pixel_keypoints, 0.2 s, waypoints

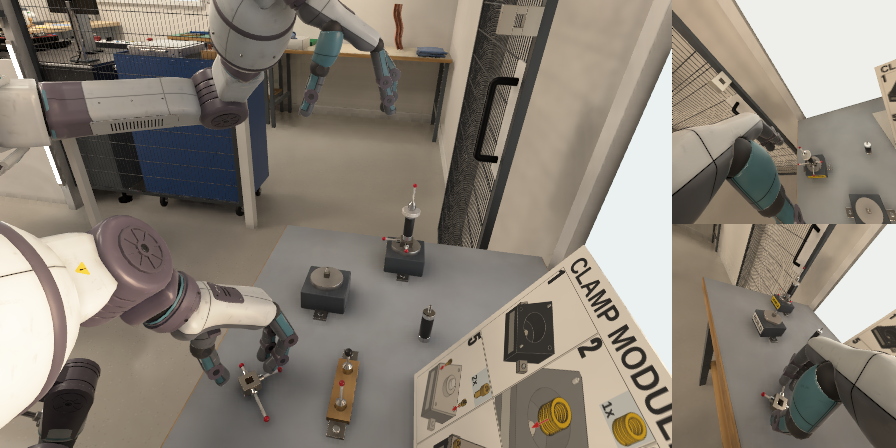R -129 196 542, -3 86 52, 86 -24 45, 42, tips 22 27 153, 29 89 155, 6 90 154. L 21 -199 644, -3 86 52, -97 10 -22, 119, tips 21 14 152, 30 -130 154, 6 -130 154. Base. Camera 496, 3 -86 -52

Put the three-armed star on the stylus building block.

R401615506386724504432696507t500500500i500500500m500500500 L515201500
